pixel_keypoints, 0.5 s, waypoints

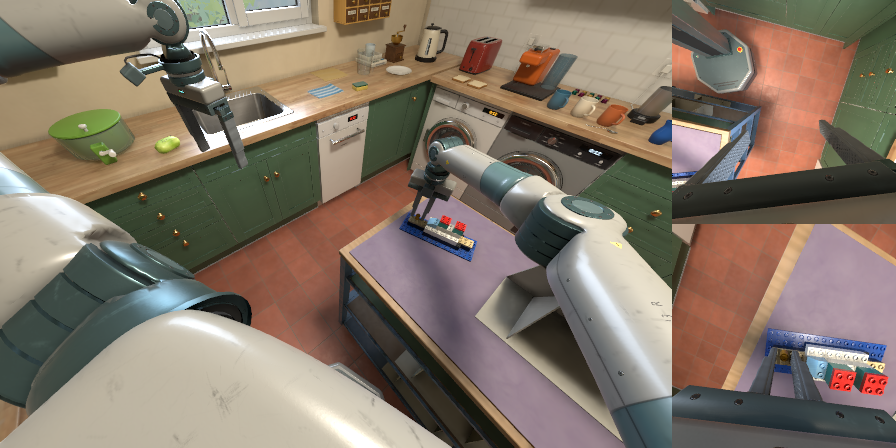R 299 -35 812, 0 63 78, 84 43 -35, 26. L -288 -178 567, 0 63 77, -86 -39 32, 128. Base. Camera 1532, 0 -63 -78

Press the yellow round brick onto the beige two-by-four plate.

R598424435579462443592470442 L364320500367382500407407501 B500500500
